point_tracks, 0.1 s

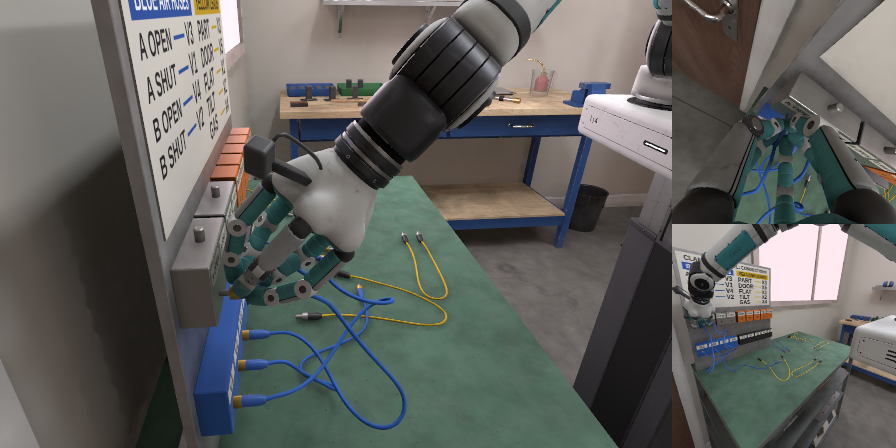R -83 52 421, -68 68 27, 13 -24 96, 10, tips 0 -13 147, 12 -4 147, 8 10 147, -6 13 148, -14 -6 148. Base. Camera 520, 1 -90 -45
0: (333.4, 189.8, 0.389)
1: (244.6, 282.8, 0.406)
2: (254.7, 271.4, 0.435)
3: (0.000, -0.013, 0.147)
4: (0.012, -0.004, 0.147)
5: (0.008, 0.010, 0.147)
6: (-0.006, 0.013, 0.148)
7: (-0.014, -0.006, 0.148)
base: (0.000, 0.000, 0.000)

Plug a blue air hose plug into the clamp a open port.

0: (332.7, 189.9, 0.389)
1: (243.2, 283.5, 0.405)
2: (254.4, 270.9, 0.437)
3: (0.000, -0.012, 0.147)
4: (0.011, -0.004, 0.147)
5: (0.007, 0.010, 0.147)
6: (-0.012, -0.016, 0.134)
7: (0.005, 0.019, 0.129)
